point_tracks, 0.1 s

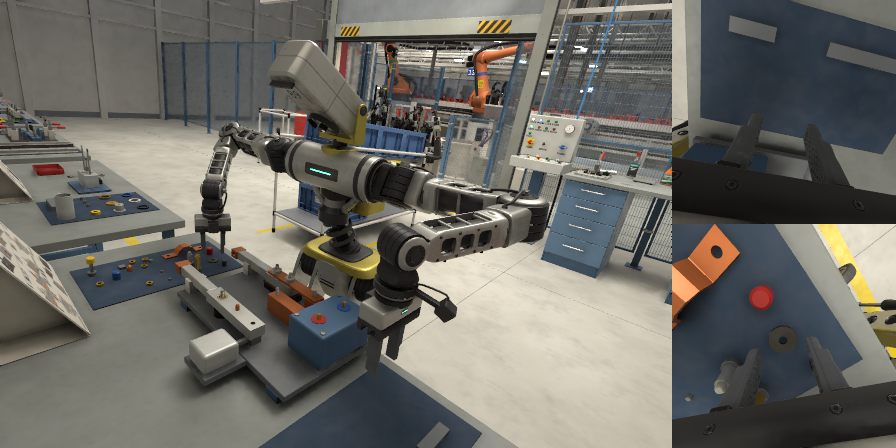R -413 86 1243, -10 94 34, 93 -3 36, 48. L 80 229 631, -10 93 34, -70 18 -69, 45. Base. Camera 588, 10 -93 -34
0: (211.7, 215.0, 1.203)
1: (201.5, 249.2, 1.231)
2: (222.7, 248.1, 1.256)
10: (392.4, 296.2, 0.590)
11: (369.4, 365.5, 0.609)
12: (392.9, 349.1, 0.654)
base: (0.000, 0.000, 0.000)

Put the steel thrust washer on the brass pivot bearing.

0: (211.4, 217.4, 1.205)
1: (201.3, 251.5, 1.233)
2: (222.4, 250.3, 1.258)
10: (392.5, 296.1, 0.590)
11: (369.3, 365.3, 0.609)
12: (392.9, 348.9, 0.654)
